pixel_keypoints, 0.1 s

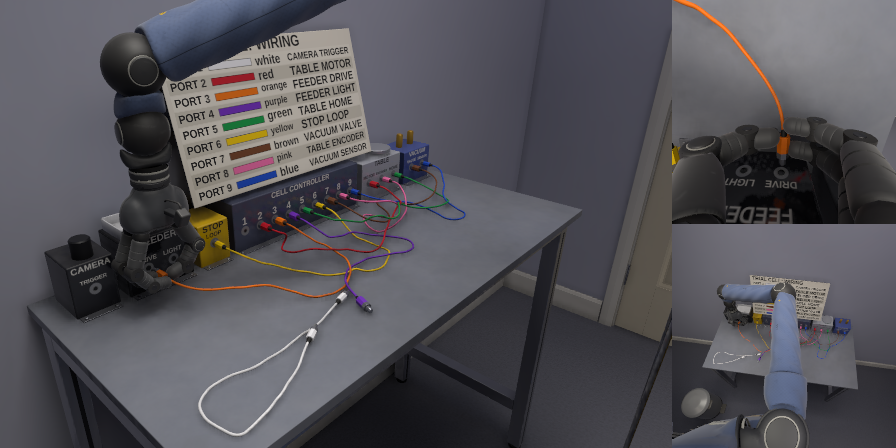R -291 99 906, -1 91 42, -68 30 -67, 5, tips 0 -16 157, 15 8 160, -15 15 159. Camera 505, 0 -91 -41

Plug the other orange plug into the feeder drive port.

R319489502333580500323588504t500515491i500486491m500487493
